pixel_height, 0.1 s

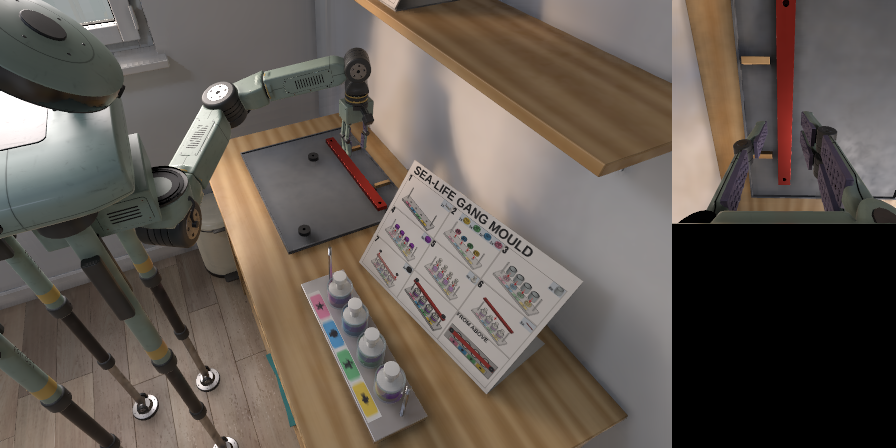R 52 738 1049, 1 100 0, -91 1 -42, 43. Base. Camera 853, -1 72 70, 100 1 0

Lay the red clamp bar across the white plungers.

R354145109 B500500500
